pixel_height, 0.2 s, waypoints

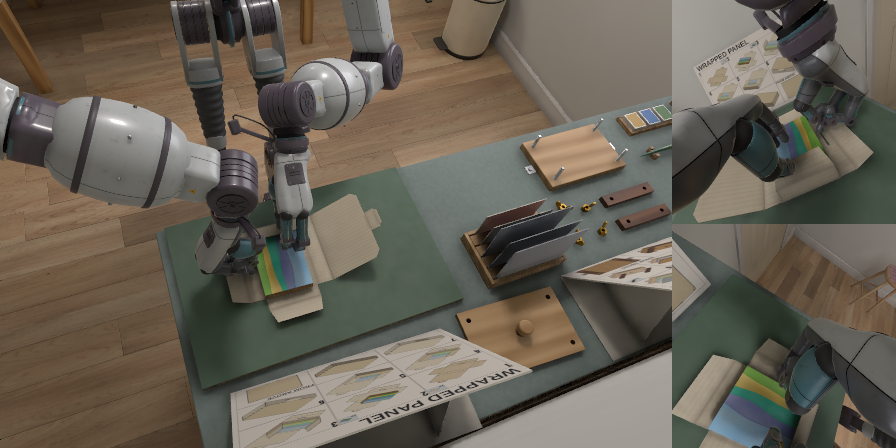R -104 903 414, 44 89 10, -84 45 -30, 0, tips 30 54 100, 26 59 153, 9 55 93. L -33 870 480, -7 97 -21, -33 18 93, 32, tips 21 -32 154, 30 -84 154, 6 -85 155. Base. Camera 940, 7 86 50, 100 -8 0

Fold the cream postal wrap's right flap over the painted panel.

R247267035500500500500t500501499i500501500m500500500 L284231068500500500499t500499499m500500500 B500500500
